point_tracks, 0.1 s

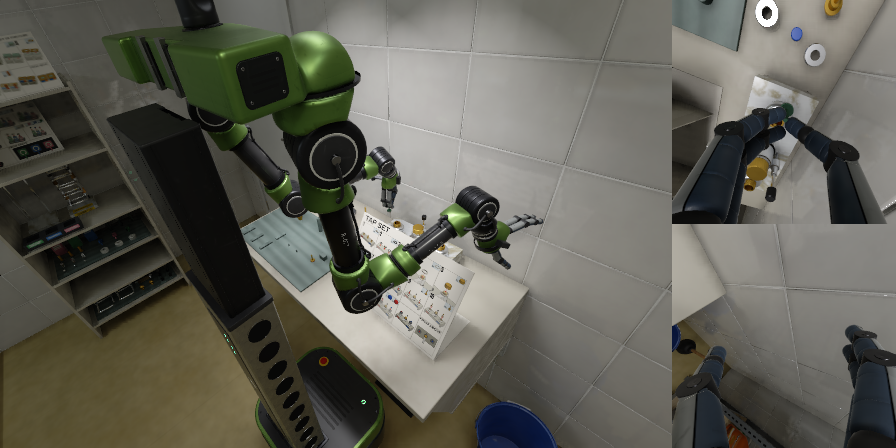R 506 52 885, 88 16 45, 33 -88 -34, 126, tips 0 -75 146, 12 74 147, -12 74 147. L 221 -81 1314, 10 81 57, 54 -53 65, 0, tips 0 10 145, 12 -6 146, -12 -5 146. Base. Camera 939, -12 -78 -61
0: (490.0, 236.0, 0.830)
1: (505.4, 264.3, 0.909)
2: (533.1, 218.4, 0.860)
3: (0.000, -0.075, 0.146)
4: (0.012, 0.074, 0.147)
5: (-0.012, 0.074, 0.147)
10: (389.2, 176.9, 1.245)
11: (390.2, 202.0, 1.320)
12: (388.1, 204.4, 1.307)
13: (0.000, 0.010, 0.145)
14: (0.012, -0.006, 0.146)
15: (-0.012, -0.005, 0.146)
base: (0.000, 0.000, 0.000)

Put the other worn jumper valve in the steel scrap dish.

0: (490.0, 236.0, 0.830)
1: (505.4, 264.3, 0.909)
2: (533.2, 218.5, 0.860)
10: (375.1, 173.3, 1.300)
11: (376.6, 197.6, 1.376)
12: (374.8, 199.9, 1.362)
13: (0.000, 0.008, 0.144)
14: (0.012, -0.003, 0.145)
